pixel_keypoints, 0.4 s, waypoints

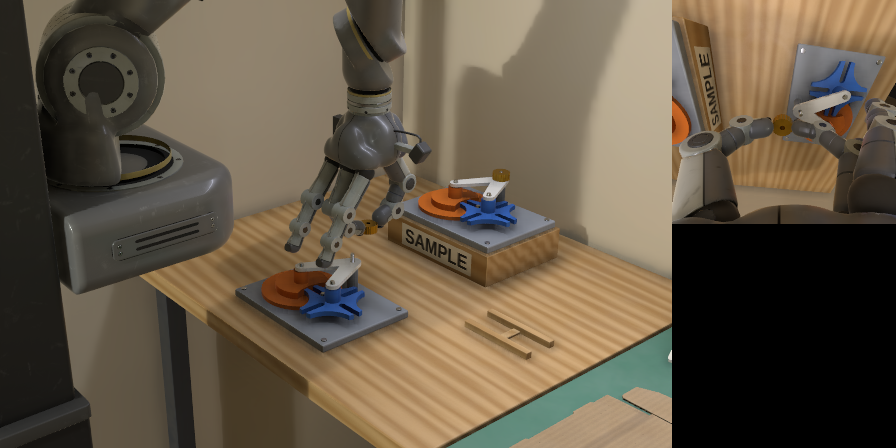R 45 6 1409, 0 91 42, -73 29 -62, 22, tips 0 -25 158, 30 110 168, 0 20 160, -30 112 167. Base. Camera 674, -1 -91 -41

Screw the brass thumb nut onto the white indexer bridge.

R524390493528503492518514495t500503499i500500500m500495498r500500500 B500500500
